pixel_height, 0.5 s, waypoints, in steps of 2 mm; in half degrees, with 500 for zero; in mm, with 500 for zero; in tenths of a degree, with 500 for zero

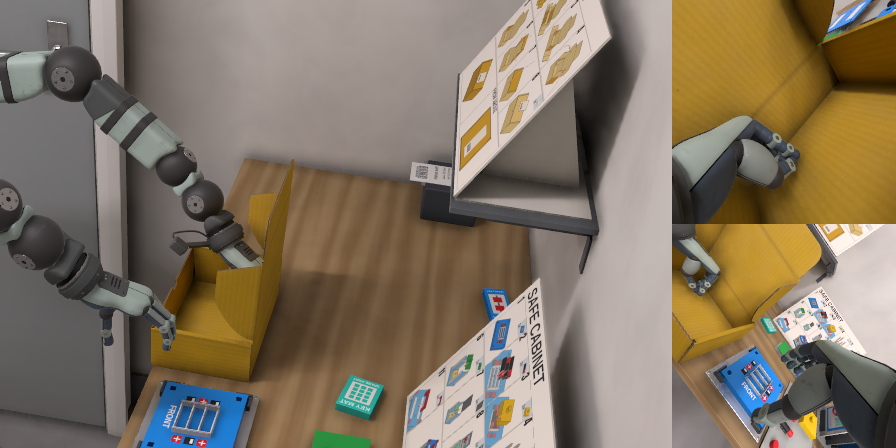R -186 882 1029, 17 99 1, 99 -17 3, 70, tips 12 -2 105, 18 80 106, 3 80 106, -11 81 102. L -43 1017 1273, 5 97 -24, -92 14 38, 0, tips 12 -33 100, 19 -38 104, 3 -38 103, -10 -38 100. Base. Camera 1812, 6 54 84, 99 -10 0

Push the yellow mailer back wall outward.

R138336464500500500501t500500500i500500500m500500500r500500500 L243315398501486482531t500521501i502475503m498472504r498473503
